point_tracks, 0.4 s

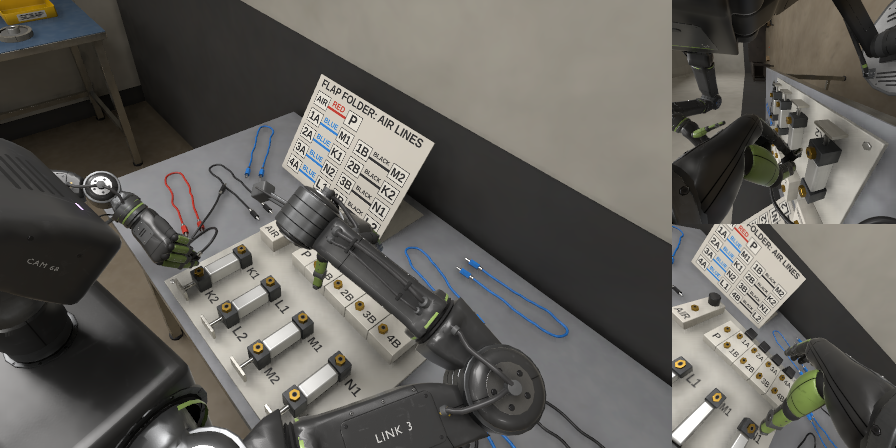R 6 66 746, -6 70 71, 61 -54 58, 96, tips 15 -12 123, 21 106 124, 4 106 125, -13 107 122, -28 104 102. L -312 74 929, 62 33 71, -41 -64 65, 3, tips 16 -34 124, 17 -57 125, 7 -46 63, -10 -43 56, -22 -42 51. Base. Camera 826, 6 -70 -71
0: (343.1, 211.0, 0.661)
1: (317.1, 281.2, 0.712)
2: (357.7, 242.0, 0.779)
3: (0.015, -0.012, 0.123)
4: (0.021, 0.106, 0.124)
5: (0.004, 0.106, 0.125)
6: (-0.013, 0.107, 0.122)
7: (-0.028, 0.104, 0.102)
10: (139.5, 240.5, 0.844)
11: (190.6, 253.6, 0.937)
12: (192.6, 260.8, 0.922)
13: (0.016, -0.034, 0.124)
14: (0.017, -0.057, 0.125)
15: (0.007, -0.046, 0.063)
16: (-0.010, -0.043, 0.056)
17: (-0.022, -0.042, 0.051)
base: (0.000, 0.000, 0.000)

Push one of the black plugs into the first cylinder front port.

0: (343.1, 211.1, 0.660)
1: (317.2, 281.2, 0.712)
2: (357.7, 241.9, 0.779)
10: (139.5, 240.5, 0.844)
11: (190.7, 254.0, 0.936)
12: (192.5, 260.4, 0.923)
13: (0.017, -0.049, 0.119)
14: (0.018, -0.043, 0.120)
15: (0.007, -0.045, 0.062)
16: (-0.010, -0.042, 0.056)
17: (-0.021, -0.041, 0.051)
